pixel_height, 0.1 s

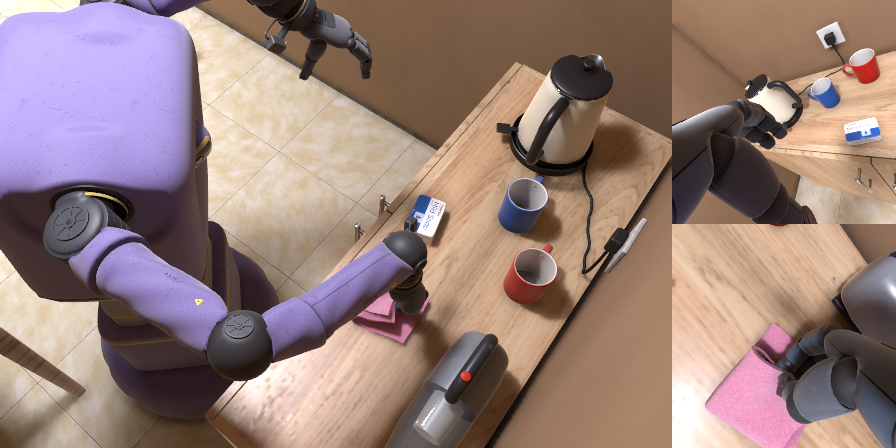R 86 1018 436, -48 83 27, 72 55 -43, 0, tips 21 53 95, 26 66 107, 7 66 107. L -14 734 719, 0 100 0, -99 0 -11, 83, tips 17 11 104, 26 -92 107, 7 -92 107. Camera 1081, -1 87 50, 100 2 0

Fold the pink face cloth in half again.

R403300056503497503500t502504497i500498499m500498499 L334070347
